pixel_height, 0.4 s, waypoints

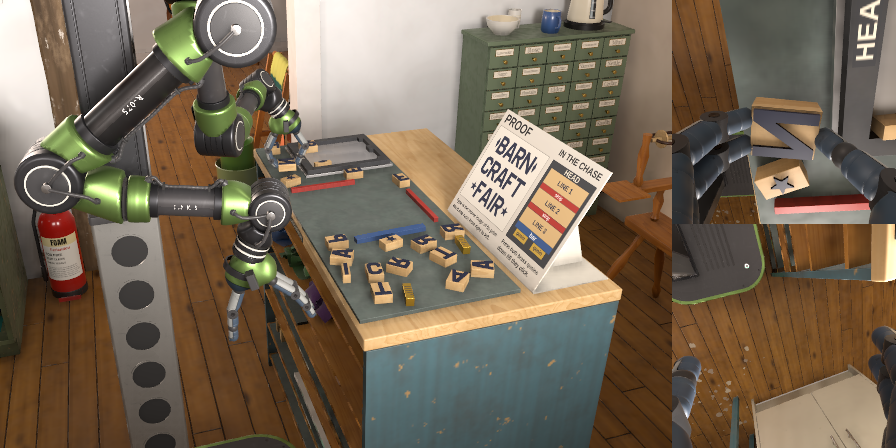R -123 780 1108, 27 96 5, 95 -27 18, 126, tips 0 -75 146, 12 74 147, -12 74 147. L -147 821 1953, 0 100 0, 99 0 15, 45, tips 0 32 145, 12 -31 147, -12 -31 146. Base. Camera 876, 0 47 89, 100 1 0

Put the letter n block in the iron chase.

R270319096500500500500i500500500m500500500 L296149083500494500485t500490498i500509498m500509498 B500500500
